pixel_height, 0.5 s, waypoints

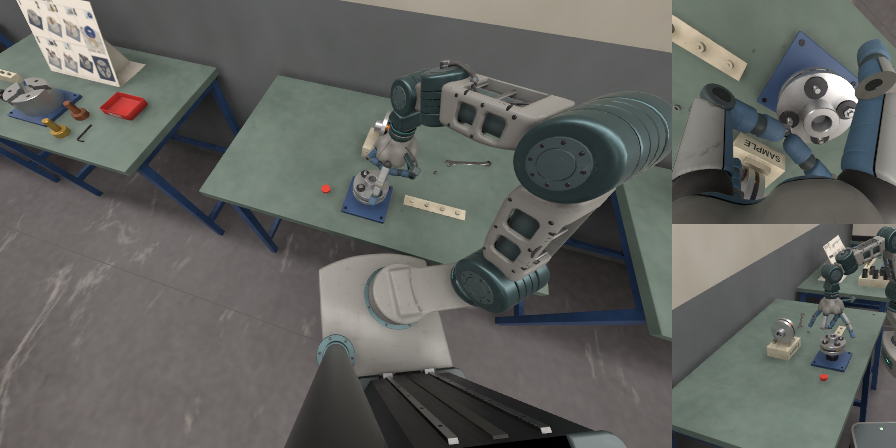R 156 554 418, 1 100 0, -88 1 48, 5, tips 0 -11 127, 106 0 151, 0 12 127, -102 0 153. Base. Camera 685, 0 91 42, 100 0 0

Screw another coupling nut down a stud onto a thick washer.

R383173127500501501495t500501499i496500502m500497498r501500500 B500500500
